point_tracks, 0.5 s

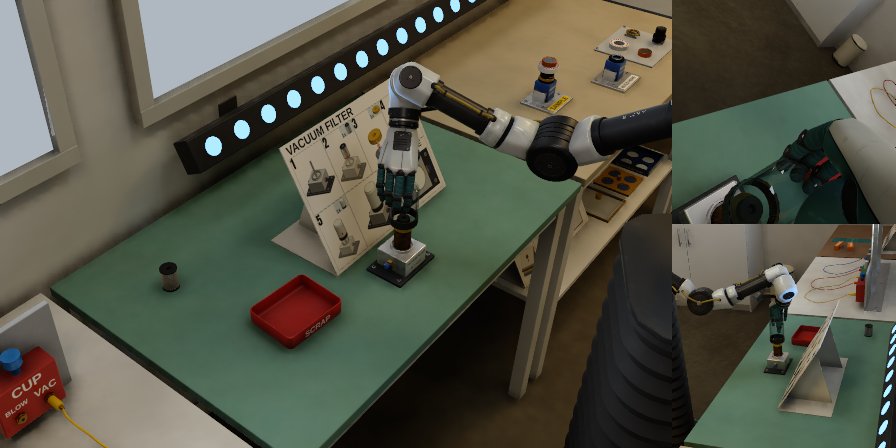R 140 -58 1648, 0 78 62, -16 61 -77, 50, tips 15 16 124, 21 81 126, 3 80 125, -12 74 122, -28 76 109. Base. Camera 1161, 0 -78 -62
0: (407.4, 144.6, 1.573)
1: (405.7, 184.5, 1.675)
2: (402.6, 204.8, 1.621)
3: (0.015, 0.016, 0.124)
4: (0.021, 0.081, 0.126)
5: (0.003, 0.080, 0.125)
6: (-0.012, 0.074, 0.122)
7: (-0.028, 0.076, 0.109)
base: (0.000, 0.000, 0.000)

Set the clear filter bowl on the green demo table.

0: (403.0, 159.7, 1.497)
1: (409.4, 204.6, 1.588)
2: (393.6, 218.6, 1.555)
3: (0.016, 0.036, 0.120)
4: (0.020, 0.069, 0.124)
5: (0.004, 0.074, 0.124)
